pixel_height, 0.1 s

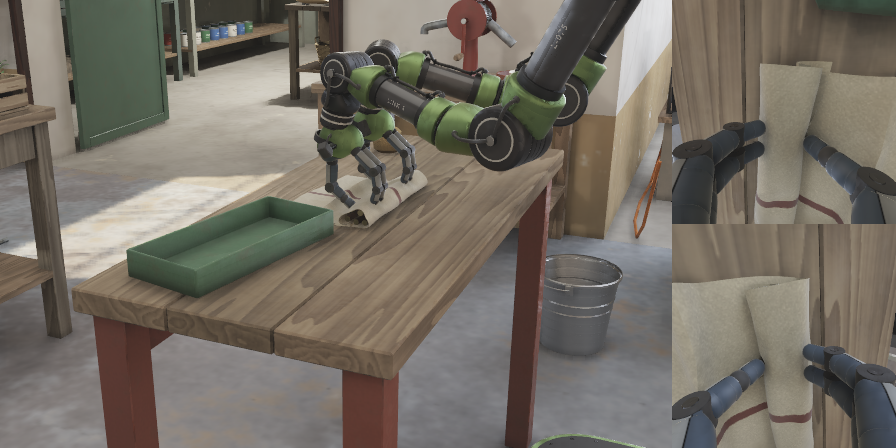R 113 479 1657, 38 91 -19, 81 -43 -39, 37, tips 0 -27 145, 12 26 146, -12 26 146. L 48 479 1523, 39 90 -19, -81 43 40, 36, tips 0 28 145, 12 -26 146, -12 -26 146. Base. Camera 511, 0 33 94, 100 1 0

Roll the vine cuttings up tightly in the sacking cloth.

R393178032501500501502t500497500i500503500m500503500 L363198032501500502503t500503500i500497500m500497500 B500500500
